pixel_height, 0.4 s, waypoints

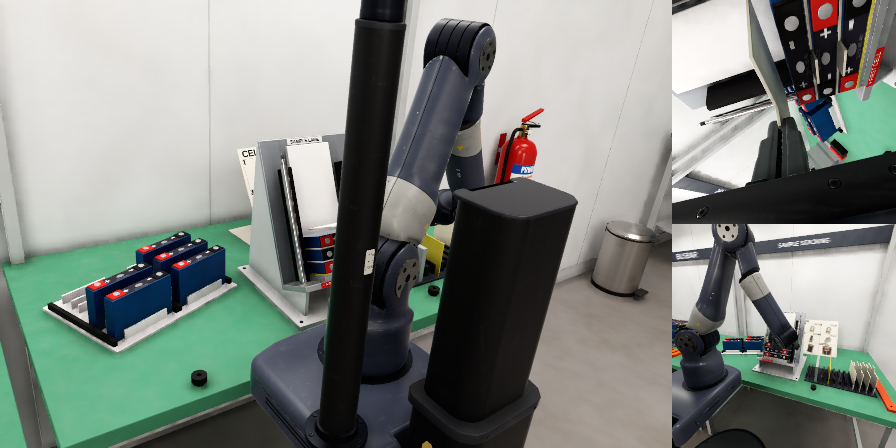R 105 463 1106, -88 36 30, 25 90 -35, 2. Base. Camera 704, 3 40 92, 100 -8 0

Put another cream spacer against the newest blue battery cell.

R359224219500501501499
